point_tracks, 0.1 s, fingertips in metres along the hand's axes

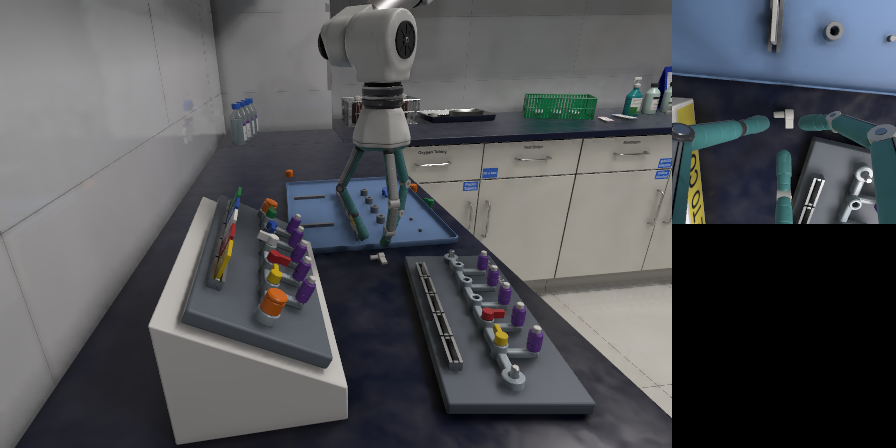R 71 17 675, 2 92 38, 95 10 -28, 35, tips 0 -24 200, 21 12 200, -21 12 200. Base. Camera 326, -2 -92 -38
0: (379.9, 161.4, 0.629)
1: (362.1, 231.3, 0.683)
2: (395.0, 234.8, 0.667)
3 thumb: (0.000, -0.024, 0.200)
4 index: (0.021, 0.012, 0.200)
5 middle: (-0.021, 0.012, 0.200)
base: (0.000, 0.000, 0.000)

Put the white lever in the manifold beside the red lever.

0: (380.0, 168.8, 0.633)
1: (362.2, 237.7, 0.687)
2: (395.0, 241.3, 0.671)
5 middle: (-0.021, 0.012, 0.199)
